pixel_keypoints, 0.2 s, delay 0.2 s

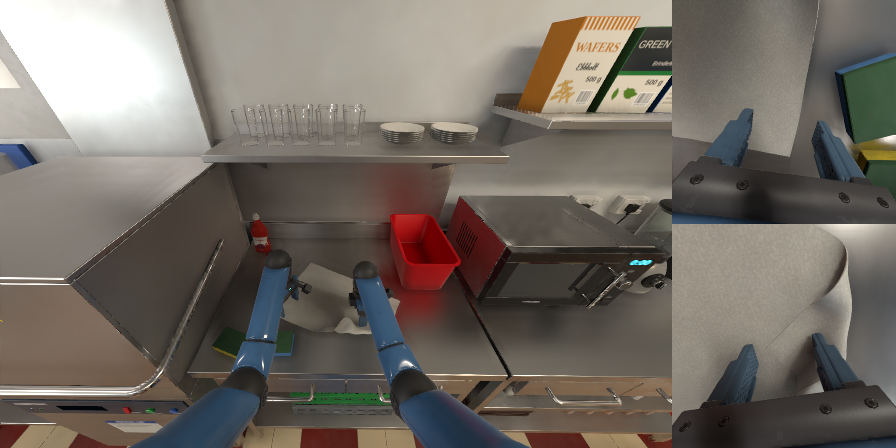R 90 335 829, -1 81 58, 13 58 -81, 63. L -173 292 810, 0 80 60, -50 52 -69, 68. Camera 773, 0 -82 -58

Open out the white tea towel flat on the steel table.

R526605503521624497526650508 L447587500
